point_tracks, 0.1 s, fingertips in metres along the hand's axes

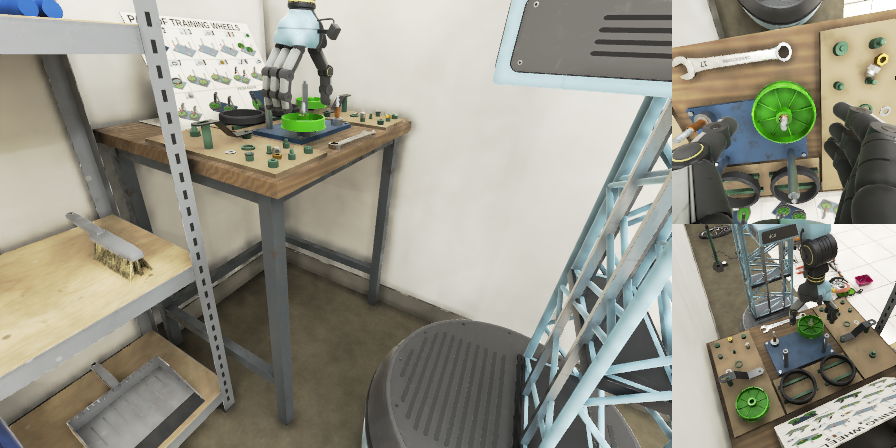R -78 -299 764, -4 87 49, -68 34 -65, 127, tips 0 -76 176, 30 73 179, 0 74 178, -30 73 179. Base. Camera 1012, 3 -87 -49
0: (301.2, 39.1, 0.705)
1: (323.6, 94.9, 0.812)
2: (277.6, 100.0, 0.716)
3 thumb: (0.000, -0.076, 0.176)
4 index: (0.030, 0.073, 0.179)
5 middle: (0.000, 0.074, 0.178)
6 ring: (-0.030, 0.073, 0.179)
base: (0.000, 0.000, 0.000)

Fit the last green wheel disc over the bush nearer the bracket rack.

0: (302.4, 27.6, 0.706)
1: (325.1, 85.0, 0.810)
2: (278.4, 88.4, 0.717)
4 index: (0.030, 0.073, 0.178)
6 ring: (-0.030, 0.072, 0.179)
